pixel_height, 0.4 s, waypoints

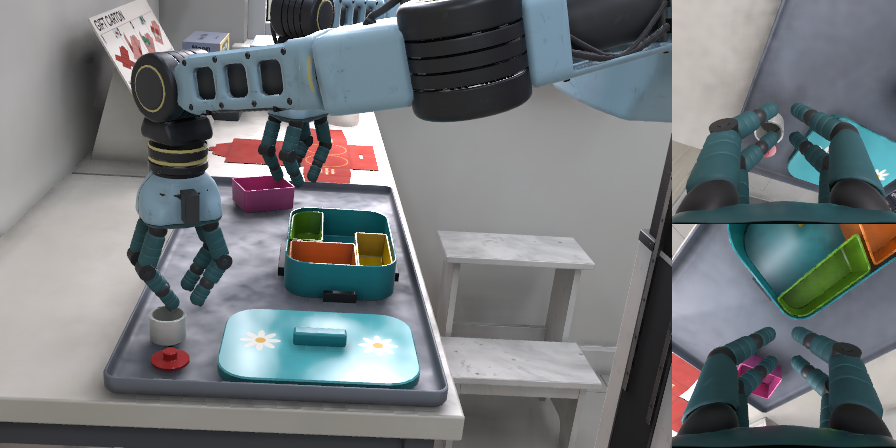R -37 325 1048, 0 100 0, -60 0 -80, 16, tips 19 -16 131, 19 16 131, -19 16 131, -19 -15 131. L -146 370 747, 0 100 0, 89 0 45, 12, tips 19 15 131, 19 -14 131, -19 -14 131, -19 14 131. Base. Camera 422, 2 36 93, 100 -6 0

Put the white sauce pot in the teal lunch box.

R282166092502441499501t500500500i500499500m500500500r500500500 L179295042500500500501t500500500i500500500m500500500r500500500 B500500500
